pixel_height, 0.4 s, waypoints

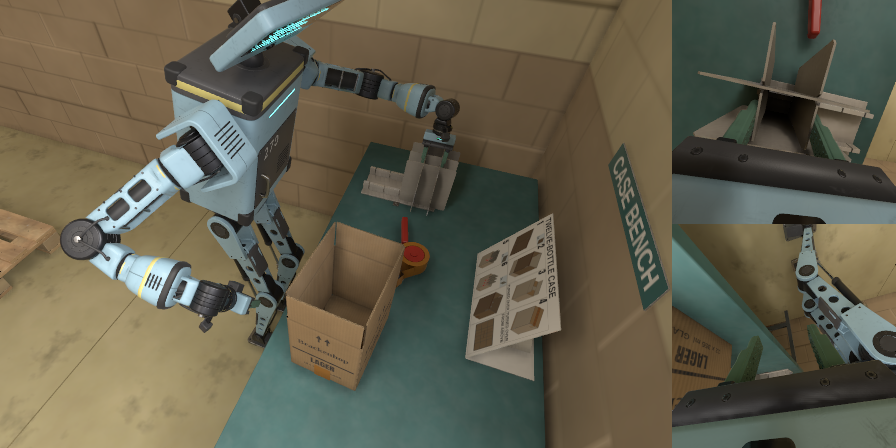R -225 963 622, 24 82 53, -91 0 41, 60. L 397 880 1179, -10 96 -27, -94 -1 33, 62. Base. Camera 1070, 3 72 70, 100 -4 0

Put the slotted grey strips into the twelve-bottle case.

R245298107 L432159209500500500460 B500500500
